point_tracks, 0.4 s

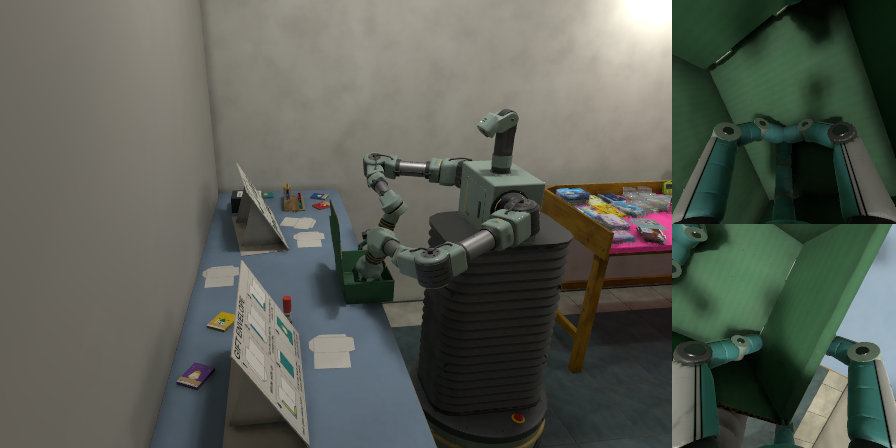R 129 148 1866, -35 88 31, -11 -37 92, 49, tips 0 -35 140, 27 16 140, -27 16 140. L 87 222 1740, -25 72 65, 96 7 28, 0, tips 0 6 132, 5 -3 132, -5 -3 132. Base. Camera 896, 0 -92 -40
0: (381.4, 234.5, 1.829)
1: (370.8, 266.5, 1.834)
2: (367.6, 258.4, 1.898)
3: (0.000, -0.035, 0.140)
4: (0.027, 0.016, 0.140)
5: (-0.027, 0.016, 0.140)
10: (369.8, 263.5, 1.662)
11: (362.5, 286.4, 1.743)
12: (357.1, 286.2, 1.737)
13: (0.000, 0.006, 0.132)
14: (0.005, -0.003, 0.132)
15: (-0.005, -0.003, 0.132)
base: (0.000, 0.000, 0.000)

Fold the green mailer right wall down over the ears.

0: (383.6, 233.9, 1.839)
1: (372.7, 265.6, 1.840)
2: (369.7, 258.8, 1.901)
3: (0.000, -0.032, 0.138)
4: (0.026, 0.015, 0.139)
5: (-0.026, 0.014, 0.138)
10: (370.9, 267.2, 1.667)
11: (365.1, 289.8, 1.750)
12: (357.6, 289.6, 1.742)
13: (0.000, -0.007, 0.121)
14: (-0.013, 0.007, 0.115)
15: (0.013, 0.007, 0.116)
